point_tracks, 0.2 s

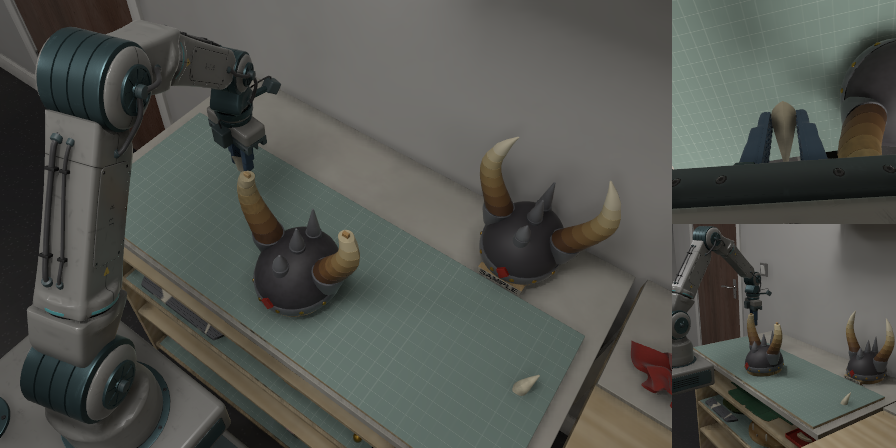R -184 -124 1138, -2 59 81, 73 56 -39, 24. Base. Camera 1042, 2 -60 -80
0: (234.0, 115.0, 1.041)
1: (234.2, 154.5, 1.147)
2: (248.9, 165.9, 1.130)
base: (0.000, 0.000, 0.000)

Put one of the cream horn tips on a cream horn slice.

0: (241.8, 110.9, 1.003)
1: (243.8, 153.1, 1.107)
2: (254.2, 163.0, 1.093)
